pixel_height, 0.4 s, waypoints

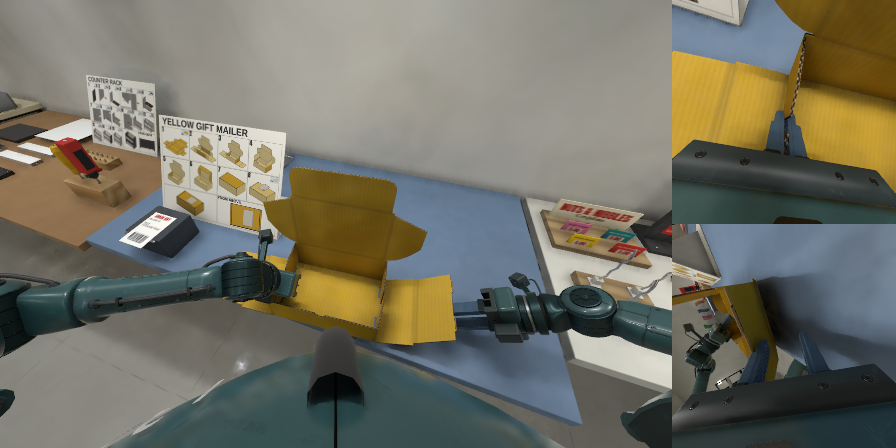R 236 488 216, -78 59 21, 57 81 -15, 42. L -121 513 321, 15 84 52, 97 -1 -26, 3. Base. Head 0 45. Camera 540, 0 71 71, 100 0 0

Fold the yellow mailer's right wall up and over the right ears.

R428312052504499515530 L287280021501499500497 B500500500 E499500
